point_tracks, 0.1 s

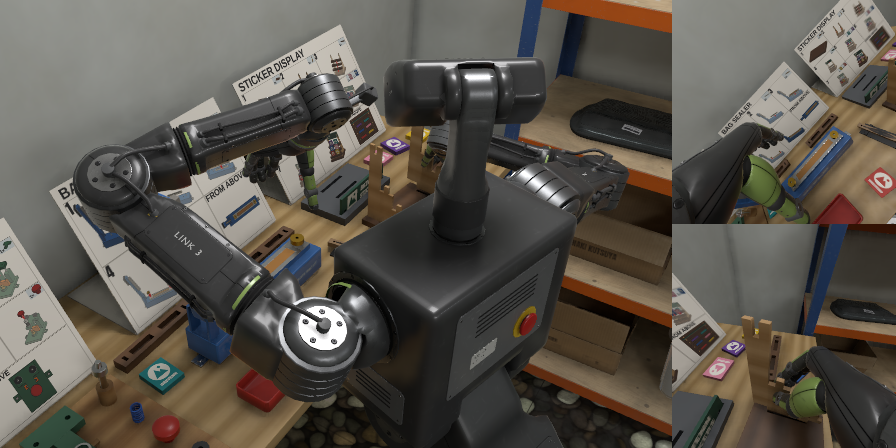R 208 -142 1595, -35 46 81, 69 -46 56, 1, tips 16 39 125, 24 54 126, 7 55 125, -10 42 56, -22 42 51. L -75 -60 1148, 0 80 60, 67 45 -60, 96, tips 15 12 123, 21 -106 124, 4 -106 125, -13 -107 122, -28 -104 102. Base. Camera 946, 0 -80 -60
0: (453.6, 129.4, 1.497)
1: (424.6, 161.7, 1.589)
2: (430.3, 157.9, 1.600)
3: (0.016, 0.039, 0.125)
4: (0.024, 0.054, 0.126)
5: (0.007, 0.055, 0.125)
6: (-0.010, 0.042, 0.056)
7: (-0.022, 0.042, 0.051)
10: (285.5, 120.3, 1.076)
11: (311.7, 201.3, 1.113)
12: (266.6, 171.6, 1.182)
13: (0.015, 0.012, 0.123)
14: (0.021, -0.106, 0.124)
15: (0.004, -0.106, 0.125)
16: (-0.013, -0.107, 0.122)
17: (-0.028, -0.104, 0.102)
base: (0.000, 0.000, 0.000)

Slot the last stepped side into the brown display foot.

0: (453.1, 131.3, 1.497)
1: (424.4, 163.5, 1.588)
2: (429.7, 159.7, 1.600)
3: (0.019, 0.058, 0.117)
4: (0.022, 0.044, 0.122)
5: (0.006, 0.047, 0.121)
6: (-0.011, 0.042, 0.057)
7: (-0.021, 0.041, 0.052)
10: (285.5, 120.3, 1.076)
11: (311.7, 201.4, 1.113)
12: (266.6, 171.6, 1.182)
